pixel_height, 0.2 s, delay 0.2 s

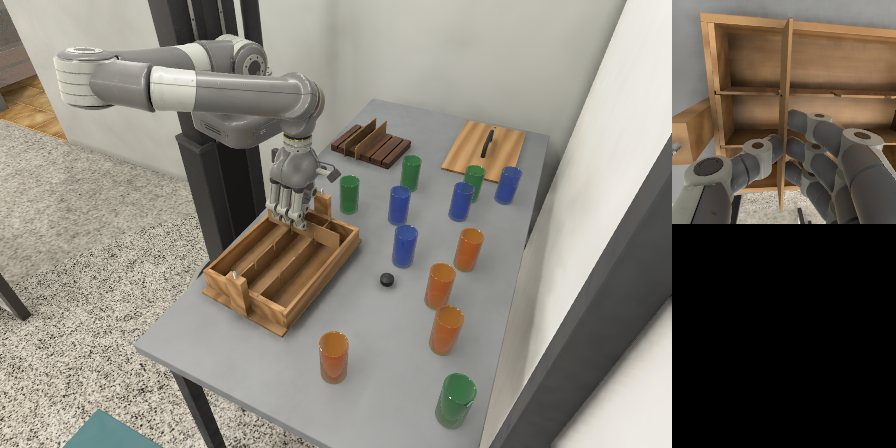R -90 641 761, -7 99 -9, -52 -11 -85, 0, tips 0 -11 175, 30 9 178, 0 9 177, -30 9 178. Base. Camera 741, 0 66 75, 100 0 0

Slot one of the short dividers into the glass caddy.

R295222079499501499500t500522489i500487494m500490496r500487494 B500500500
